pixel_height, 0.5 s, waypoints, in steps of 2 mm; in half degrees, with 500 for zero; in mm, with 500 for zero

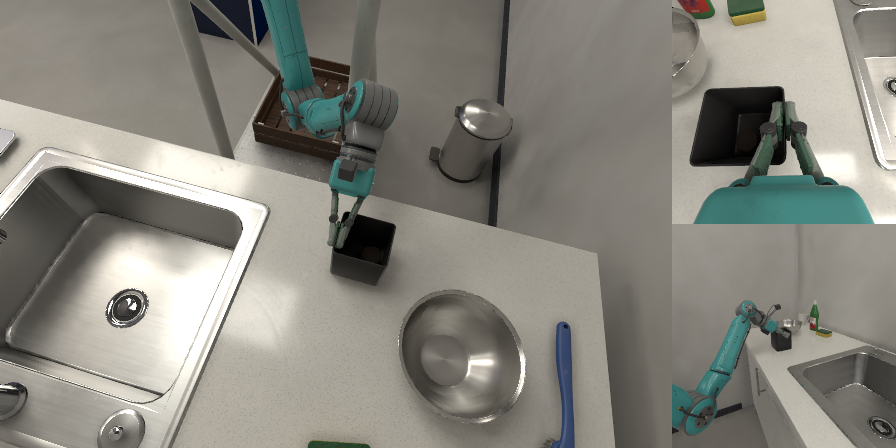R 36 577 289, -21 60 -77, -96 0 27, 2. Camera 1575, 5 87 48, 100 -6 0

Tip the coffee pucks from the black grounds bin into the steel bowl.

R341231536500501500498
